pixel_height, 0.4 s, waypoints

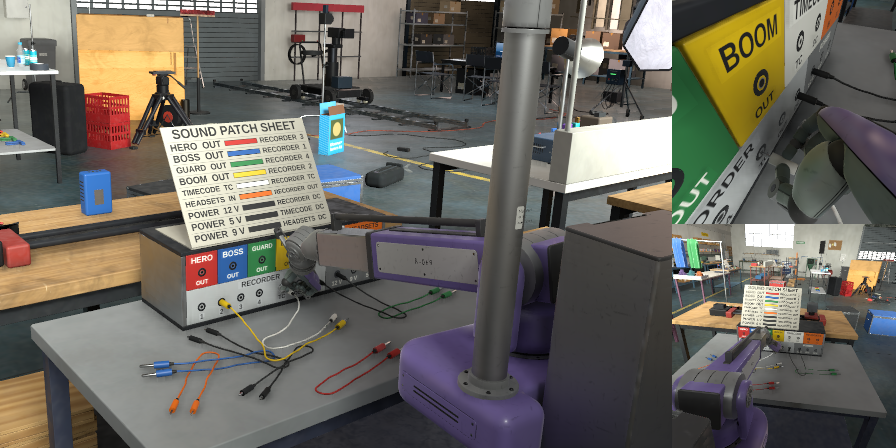R -97 706 1772, -53 81 23, 66 23 72, 0, tips 18 37 104, 19 57 104, 7 33 70, -7 29 64, -17 31 57. Base. Camera 751, 1 28 96, 100 -4 0

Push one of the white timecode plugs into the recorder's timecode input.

R286292046500500500501t500506494i501493496m500500501r500500499l501500501 B500500500
